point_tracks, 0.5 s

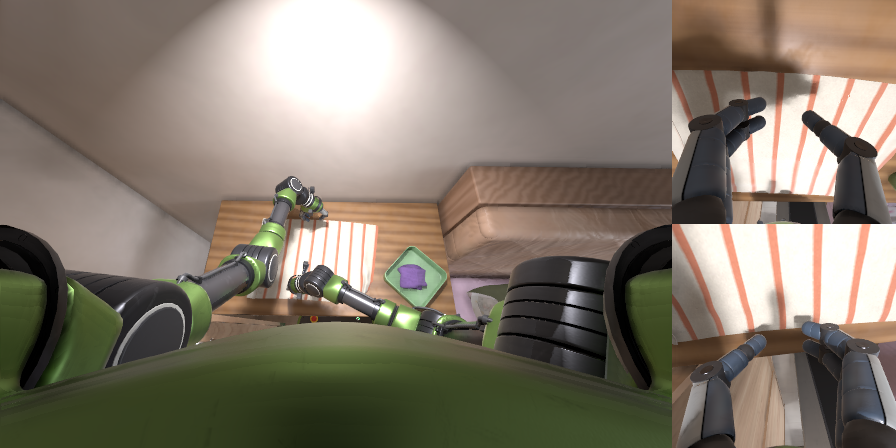R -121 258 923, -1 41 91, 100 7 -2, 39, tips 0 -29 146, 12 28 147, -12 28 147. L -96 -28 1049, 0 41 91, 100 7 -4, 39, tips 0 29 146, 12 -27 147, -12 -28 147. Base. Head 0 66. Camera 1821, 0 -41 -91
0: (299.8, 284.1, 0.813)
1: (296.2, 288.9, 0.924)
2: (311.4, 290.1, 0.922)
3: (0.000, -0.029, 0.146)
4: (0.012, 0.028, 0.147)
5: (-0.012, 0.028, 0.147)
10: (310.7, 203.5, 0.939)
11: (320.1, 217.1, 1.048)
12: (306.7, 216.2, 1.050)
13: (0.000, 0.029, 0.146)
14: (0.012, -0.027, 0.147)
15: (-0.012, -0.028, 0.147)
base: (0.000, 0.000, 0.000)
head: (0.000, 1.152)

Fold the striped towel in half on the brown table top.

0: (300.8, 285.6, 0.839)
1: (297.1, 290.0, 0.949)
2: (312.0, 291.2, 0.948)
3: (0.000, -0.029, 0.145)
10: (311.3, 207.0, 0.965)
11: (320.3, 219.9, 1.073)
12: (307.3, 218.9, 1.075)
14: (0.012, -0.028, 0.147)
15: (-0.012, -0.027, 0.147)
head: (0.001, 1.151)
